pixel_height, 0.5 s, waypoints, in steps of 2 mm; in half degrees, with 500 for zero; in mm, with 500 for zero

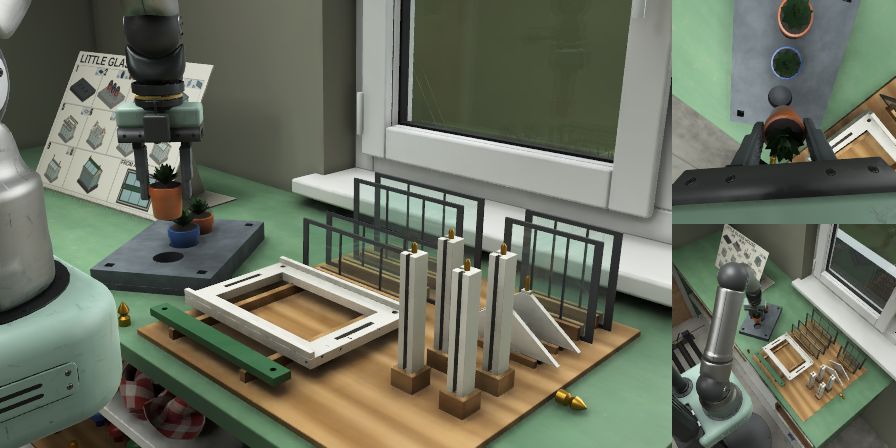R -241 294 1023, 0 100 -1, 100 0 6, 46. Camera 1209, 0 32 95, 100 0 0

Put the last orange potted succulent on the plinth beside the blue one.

R165224429501500500490
